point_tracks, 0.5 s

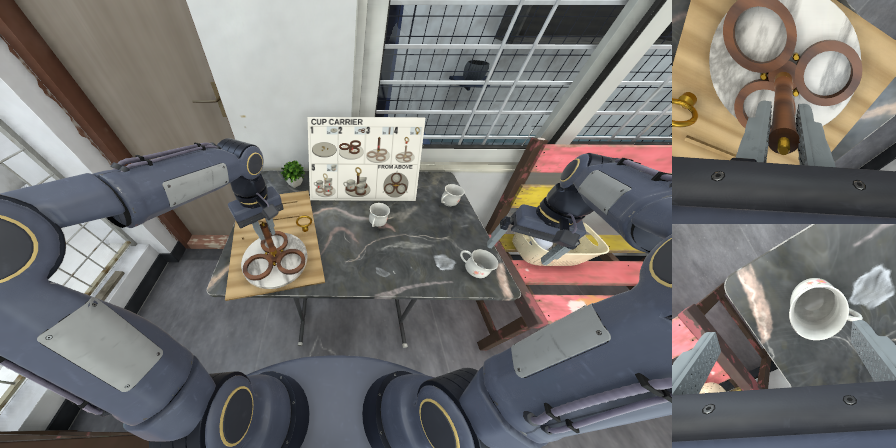R 454 66 557, 0 67 74, -91 -31 28, 110. L -188 22 603, 0 66 75, -82 43 -38, 20. Base. Head 0 48. Camera 896, 0 -67 -75
0: (552.1, 216.4, 0.468)
1: (548.0, 258.9, 0.539)
2: (488.6, 241.0, 0.575)
10: (253.1, 198.0, 0.513)
11: (258.1, 234.7, 0.595)
12: (272.2, 228.0, 0.610)
base: (0.000, 0.000, 0.000)
head: (-0.002, 0.839)

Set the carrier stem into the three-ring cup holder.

10: (254.0, 200.8, 0.519)
11: (262.4, 235.0, 0.605)
12: (269.4, 231.7, 0.613)
head: (0.001, 0.839)
